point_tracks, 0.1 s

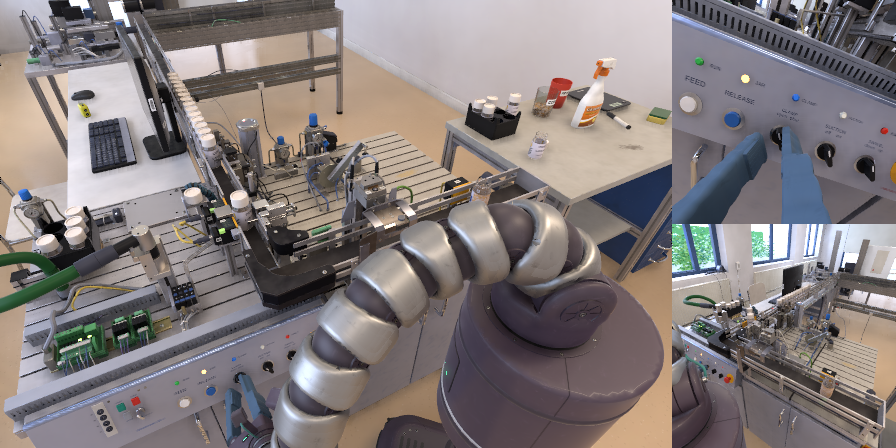R -217 375 946, -43 -31 85, 70 -71 10, 24. Camera 1604, -1 -76 -64
0: (256.6, 419.1, 0.844)
1: (236.3, 389.1, 0.943)
2: (249.6, 375.3, 0.948)

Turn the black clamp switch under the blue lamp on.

0: (255.5, 416.6, 0.850)
1: (236.5, 386.4, 0.950)
2: (247.9, 374.5, 0.954)
